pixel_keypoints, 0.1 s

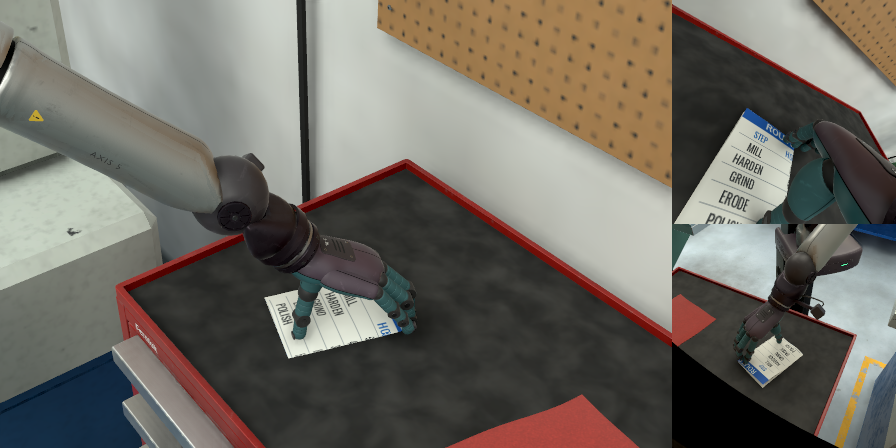R 17 107 1026, 6 79 61, 98 -17 13, 96, tips 14 -13 122, 21 102 125, 4 104 126, -13 105 121, -28 103 103. Camera 720, 1 -80 -60

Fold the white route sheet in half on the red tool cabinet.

R516531506463664503562644508t501498500i500501500m500500500r500500500l500500500
